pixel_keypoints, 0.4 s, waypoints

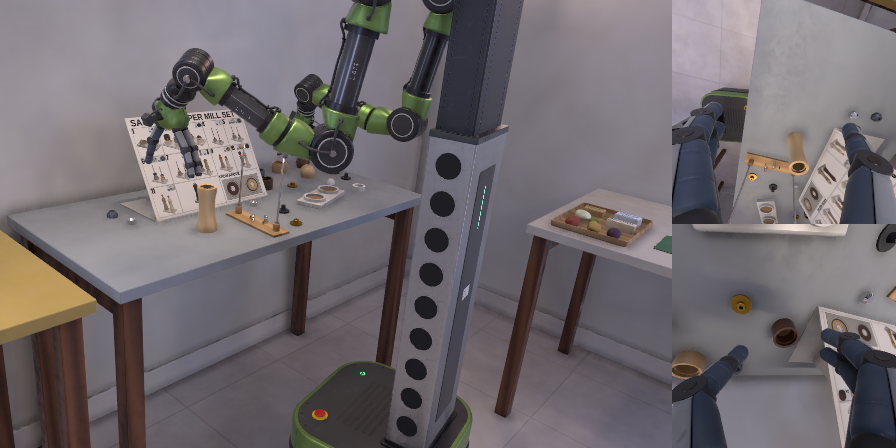R -161 -243 1975, -42 87 24, -26 13 -96, 80, tips 0 -49 145, 12 48 147, -12 48 147. L -385 -140 1362, -9 93 34, -85 -25 46, 126, tips 0 75 145, 12 -74 147, -12 -74 147. Base. Camera 605, 9 -93 -35

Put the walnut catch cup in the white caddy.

R463345509446389501450396507t500499500i500500500m500499500 L335333500314400500358419500 B500500500
